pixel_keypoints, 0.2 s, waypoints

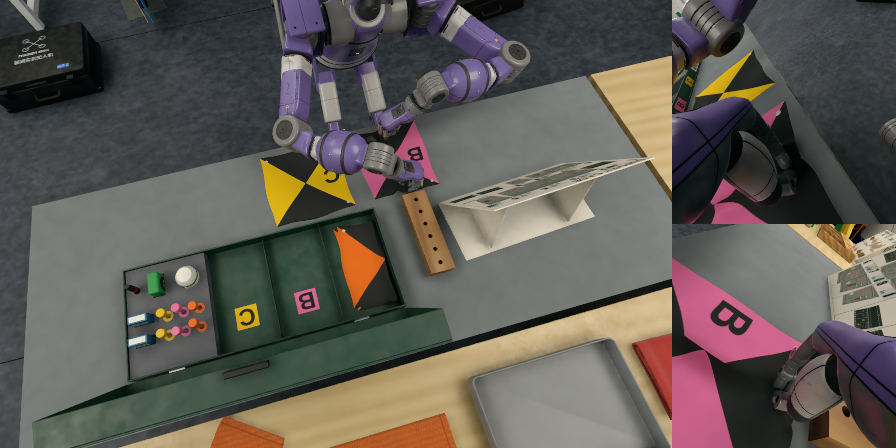R 215 -129 1136, 3 37 93, 98 -19 5, 0, tips 16 42 122, 21 56 124, 4 58 124, -13 54 122. L 172 -299 1209, 2 38 92, 97 -22 7, 0, tips 16 -36 120, 17 -54 120, 6 -43 71, -10 -40 63. Base. Camera 1022, -2 -38 -93

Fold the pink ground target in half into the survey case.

R573406500565436500569436500t500501500i500498499m500500500r500500500 L555328499555362500547365499t499501505i499495506m500500504r500500503 B500500500
